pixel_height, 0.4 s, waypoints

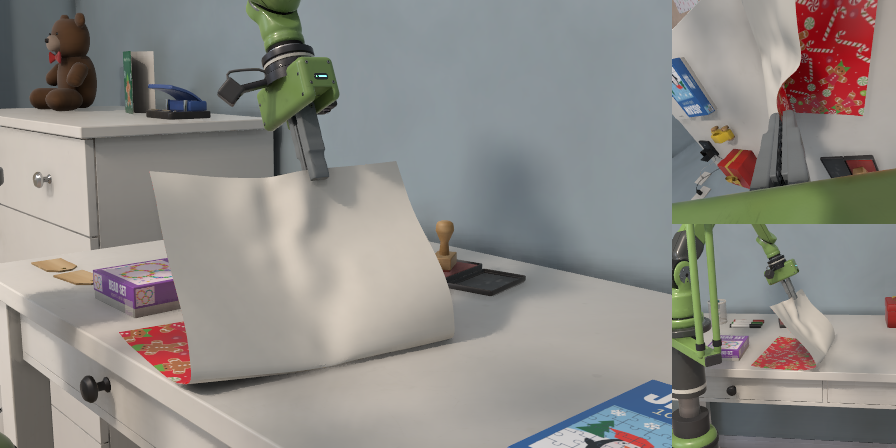R -20 133 941, 24 91 -33, -53 41 75, 1. Camera 306, 0 19 98, 100 0 0

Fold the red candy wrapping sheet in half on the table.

R352167201515494512499
